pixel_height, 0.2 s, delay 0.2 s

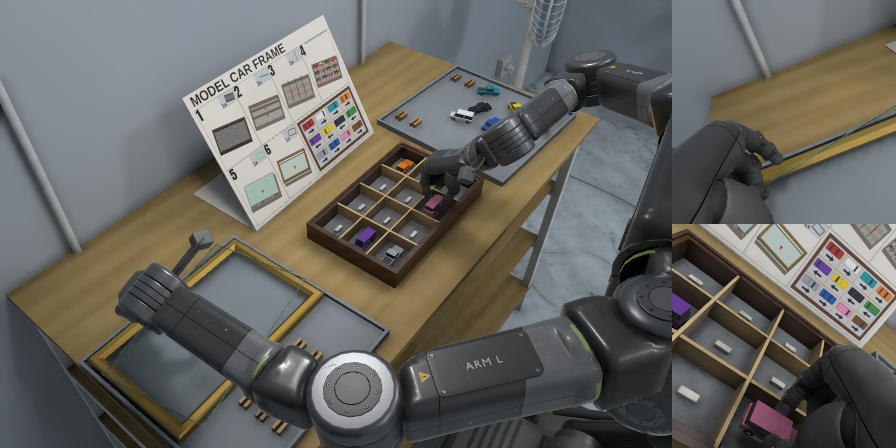R 191 816 881, -5 100 1, -77 -5 63, 7, tips 15 31 124, 16 59 125, 6 45 62, -10 43 56, -22 41 51. L -281 773 580, 18 95 26, 82 0 -57, 55, tips 15 1 124, 15 -94 125, 6 -44 74, -10 -40 66, -22 -39 60. Base. Camera 868, -1 71 71, 100 1 0

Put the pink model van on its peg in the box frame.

R434205034500500500493t501513496i502487495m500500500r500500500l500500500 L171307095500500500499t500500500i500500500m500500499r500500500l500500500 B500500500
